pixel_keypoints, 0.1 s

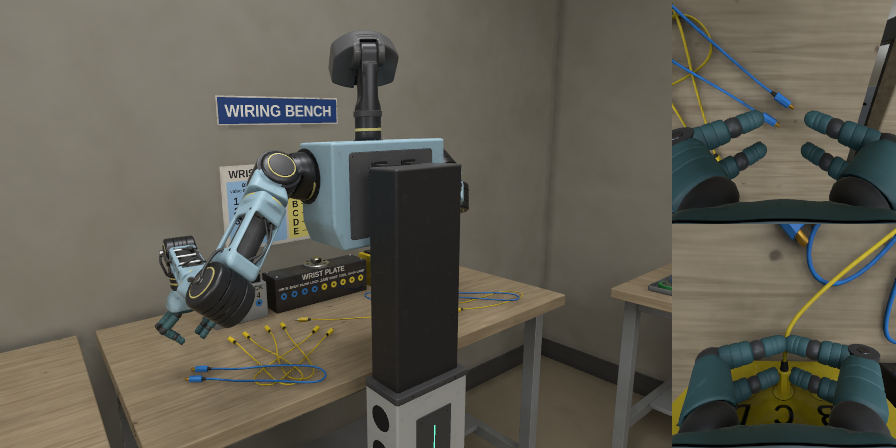R 260 196 1755, 5 99 15, -81 13 -57, 0, tips 19 -4 109, 19 7 109, -19 12 107, -19 -12 108. L -344 281 1082, 8 99 12, -83 13 -55, 34, tips 19 25 110, 19 -25 110, -19 -25 110, -19 25 109. Base. Camera 574, -3 -98 -19

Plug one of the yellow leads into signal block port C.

R565529500569573502562576498t500485501i500513501m500510502r500490502 L349601500346678502365671498t500500501i500500500m500500500r500500500 B500500500
